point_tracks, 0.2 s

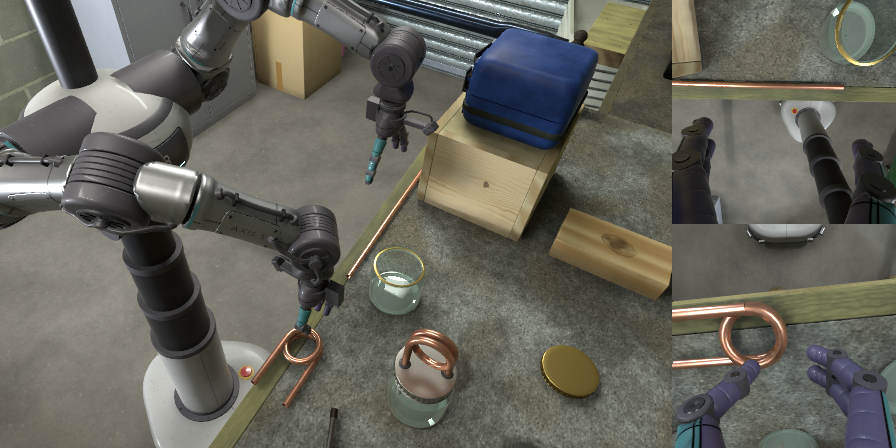R -30 138 693, -2 69 72, 50 -62 61, 29, tips 0 -21 96, 8 20 97, -8 20 97. L 77 -98 745, -2 69 72, -55 60 -59, 83, tips 0 50 96, 8 -49 97, -8 -49 97. Camera 652, 2 -69 -72
0: (312.9, 266.0, 0.606)
1: (304.9, 330.7, 0.678)
2: (322.8, 305.6, 0.708)
3: (0.000, -0.021, 0.096)
4: (0.008, 0.020, 0.097)
5: (-0.008, 0.020, 0.097)
10: (393.1, 91.4, 0.658)
11: (367.8, 177.8, 0.715)
12: (399.9, 143.4, 0.775)
13: (0.000, 0.050, 0.096)
14: (0.008, -0.049, 0.097)
15: (-0.008, -0.049, 0.097)

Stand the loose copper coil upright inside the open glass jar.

0: (313.6, 267.1, 0.611)
1: (304.5, 331.8, 0.681)
2: (322.6, 306.6, 0.712)
3: (0.000, -0.022, 0.096)
10: (393.0, 91.4, 0.658)
11: (367.8, 177.8, 0.715)
12: (399.8, 143.4, 0.775)
